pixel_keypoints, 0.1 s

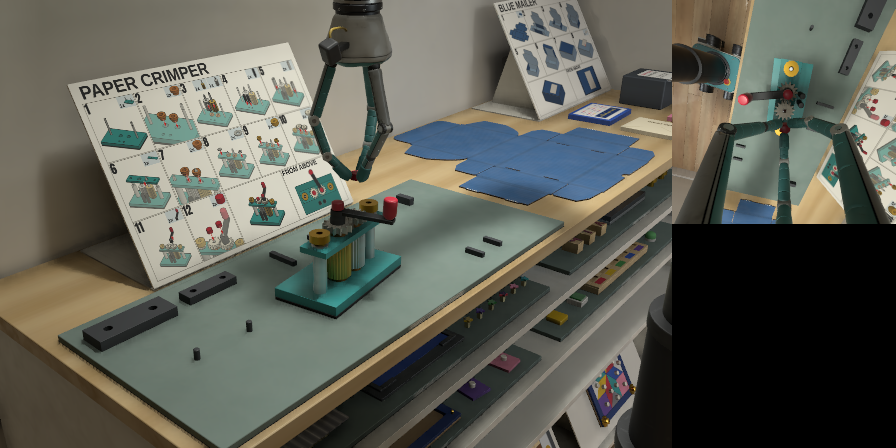R 27 -69 956, 1 91 41, -58 -33 74, 11, tips 0 -9 199, 10 7 199, -12 8 199. Base. Camera 485, -1 -92 -40

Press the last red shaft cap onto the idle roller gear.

R519312501523449505514442497t500505498i491496497m511494496 B500500500
